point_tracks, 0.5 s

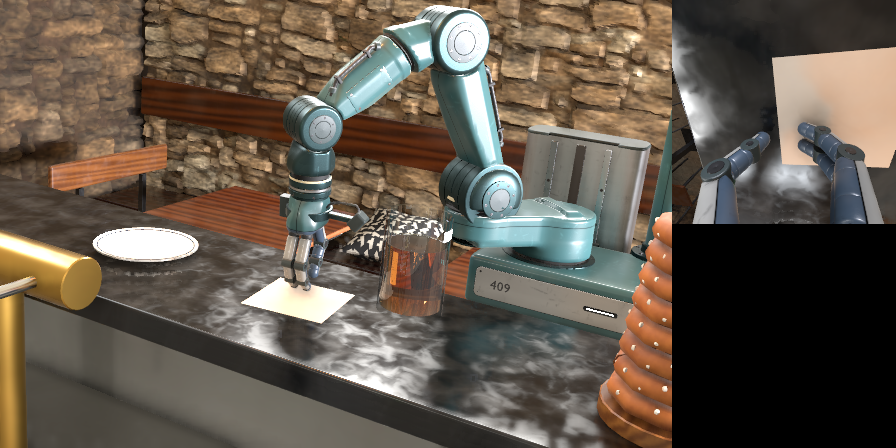R -42 74 1207, -5 93 37, -42 32 -85, 27, tips 0 -22 122, 10 20 123, -10 20 123. Camera 435, 9 -95 -28
0: (308.7, 196.6, 1.162)
1: (313.1, 268.2, 1.227)
2: (298.5, 280.5, 1.187)
3: (0.000, -0.022, 0.122)
4: (0.010, 0.020, 0.123)
5: (-0.010, 0.020, 0.123)

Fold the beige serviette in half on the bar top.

0: (308.9, 197.1, 1.161)
1: (313.3, 268.4, 1.227)
2: (298.6, 280.9, 1.186)
4: (0.010, 0.021, 0.124)
5: (-0.010, 0.021, 0.124)
